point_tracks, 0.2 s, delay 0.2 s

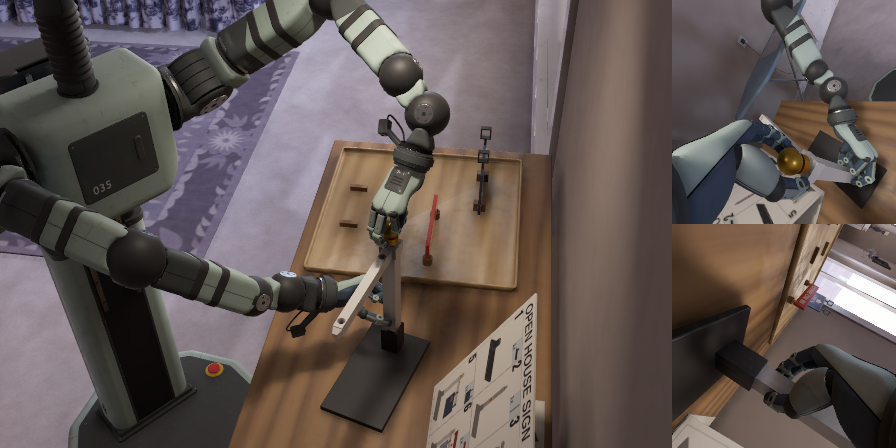R 98 164 1473, 83 55 -7, 45 -60 66, 19, tips 13 23 104, 20 55 106, 5 55 106, -9 36 47. L 90 10 1334, 10 73 67, 60 -58 55, 42, tips 13 -12 104, 20 -67 105, 5 -66 105, -8 -34 55. Base. Camera 1918, -5 -76 -65
0: (333.8, 276.8, 1.481)
1: (384.5, 320.9, 1.460)
2: (393.2, 306.4, 1.486)
3: (0.013, 0.023, 0.104)
4: (0.020, 0.055, 0.106)
5: (0.005, 0.055, 0.106)
6: (-0.009, 0.036, 0.047)
10: (386.1, 172.3, 1.253)
11: (400.7, 218.2, 1.351)
12: (379.2, 240.3, 1.317)
13: (0.013, -0.012, 0.104)
14: (0.020, -0.067, 0.105)
15: (0.005, -0.066, 0.105)
16: (-0.008, -0.034, 0.055)
base: (0.000, 0.000, 0.000)

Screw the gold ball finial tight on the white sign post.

0: (333.7, 276.8, 1.480)
1: (386.0, 318.1, 1.465)
2: (391.4, 309.3, 1.480)
3: (0.014, 0.039, 0.099)
4: (0.019, 0.045, 0.103)
5: (0.004, 0.045, 0.102)
10: (389.9, 167.4, 1.252)
11: (401.0, 216.2, 1.349)
12: (379.3, 236.8, 1.312)
13: (0.013, -0.011, 0.104)
14: (0.020, -0.068, 0.105)
15: (0.005, -0.067, 0.105)
